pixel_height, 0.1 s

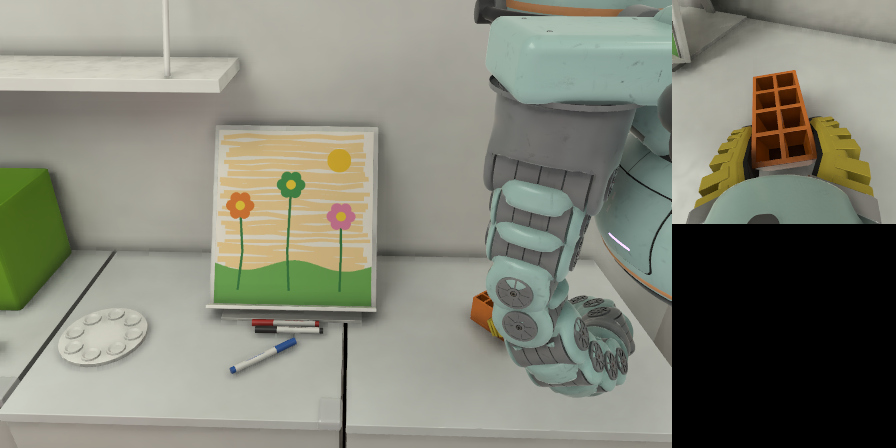R 352 687 833, -43 57 69, 83 -4 55, 50. Camera 723, 0 49 87, 100 0 0

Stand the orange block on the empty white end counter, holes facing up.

R507318036500500500520
